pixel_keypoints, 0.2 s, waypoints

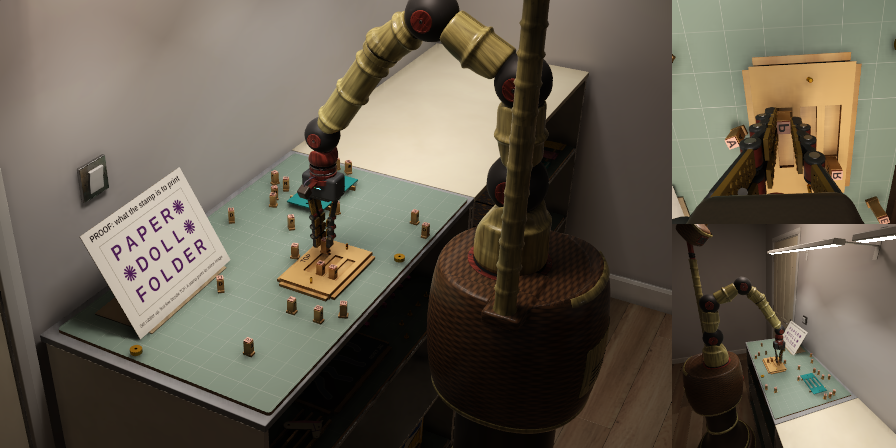R -28 35 2382, 1 86 51, 86 25 -44, 15. Base. Camera 2228, 0 -86 -51

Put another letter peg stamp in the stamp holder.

R487457501484520501493524502 B500500500
